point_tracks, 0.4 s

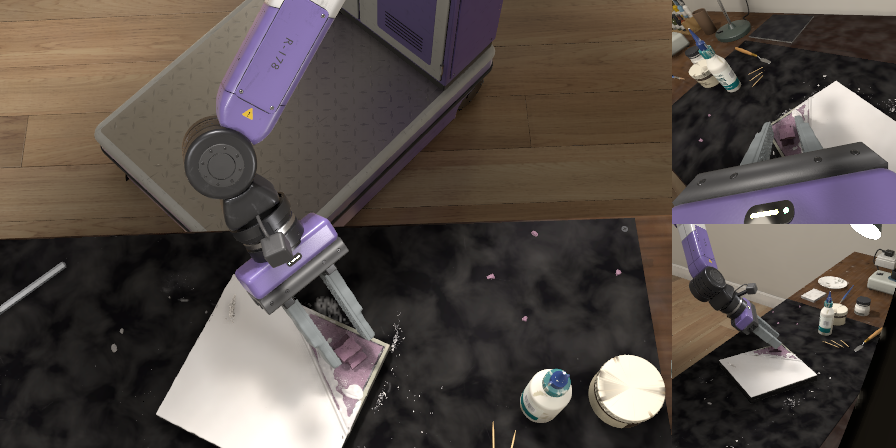R 12 134 986, 50 78 38, -76 60 -22, 38. Camera 1017, -5 -39 -92
0: (289.9, 260.5, 0.940)
1: (364.6, 324.6, 0.992)
2: (325.5, 357.1, 0.979)

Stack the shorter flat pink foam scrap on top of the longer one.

0: (267.7, 225.0, 0.911)
1: (365.1, 277.2, 0.969)
2: (285.1, 342.4, 0.944)
